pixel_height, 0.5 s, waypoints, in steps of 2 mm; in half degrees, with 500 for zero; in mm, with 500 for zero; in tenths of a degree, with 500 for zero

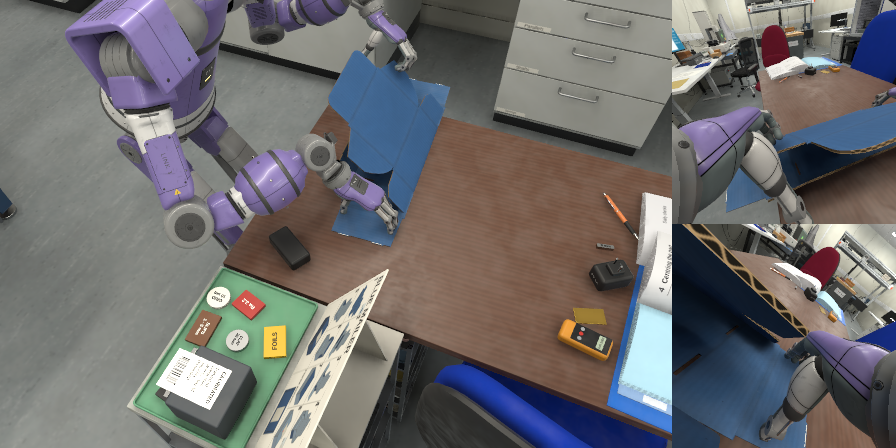R 30 1017 777, 3 100 -1, 94 -3 -33, 96, tips 15 -12 122, 21 105 124, 4 107 125, -13 107 121. L 85 899 1150, -15 91 -39, -93 1 37, 93, tips 16 26 117, 23 -80 105, 5 -84 111, -14 -79 106. Base. Camera 1771, -3 80 60, 100 4 0

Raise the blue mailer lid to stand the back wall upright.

R367218373500499501493t501504501i500500500m499499501r500500500 L419062457512498490499t500500500i500500500m500499500r500500500 B500500500
